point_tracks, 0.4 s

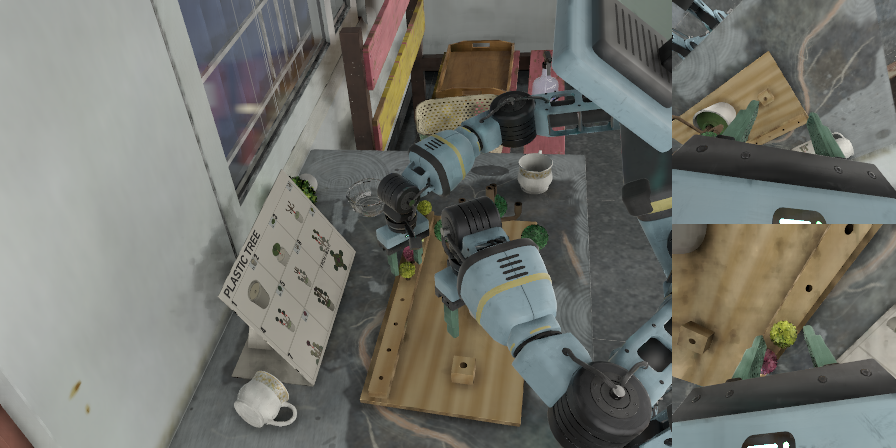R 164 93 1556, 14 76 63, -86 41 -30, 54. L 228 158 1119, 14 76 63, -86 40 -30, 68. Base. Camera 1164, -14 -76 -63
0: (401.1, 223.7, 1.480)
1: (418.3, 256.2, 1.567)
2: (392.1, 269.7, 1.545)
10: (470.6, 266.0, 1.042)
11: (449.7, 329.4, 1.105)
12: (491.9, 305.9, 1.132)
base: (0.000, 0.000, 0.000)

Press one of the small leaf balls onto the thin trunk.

0: (401.7, 230.4, 1.493)
1: (418.7, 262.2, 1.580)
2: (392.7, 275.7, 1.558)
